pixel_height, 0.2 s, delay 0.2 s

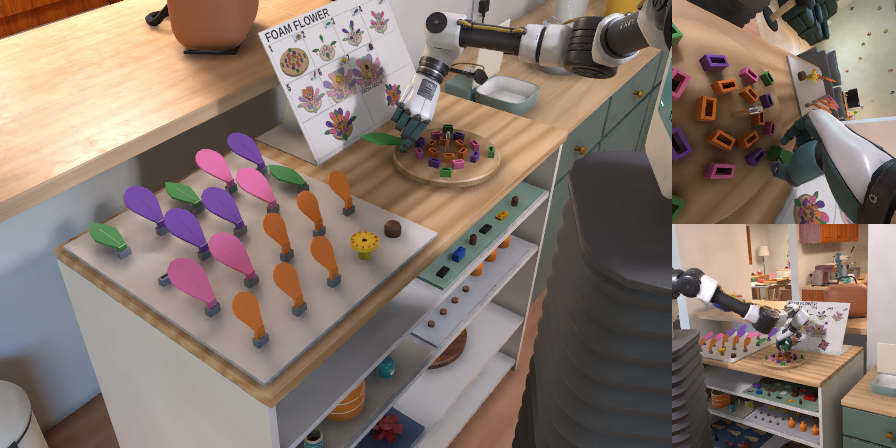R 136 728 1293, -42 90 7, -15 1 -99, 17, tips 15 24 124, 15 69 126, 7 43 69, -10 40 62, -22 39 56. Base. Camera 774, -1 59 81, 100 2 0

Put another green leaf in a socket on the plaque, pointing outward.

R411120092501502500498t500501500i500499500m500500504r500500503l500500503 B500500500
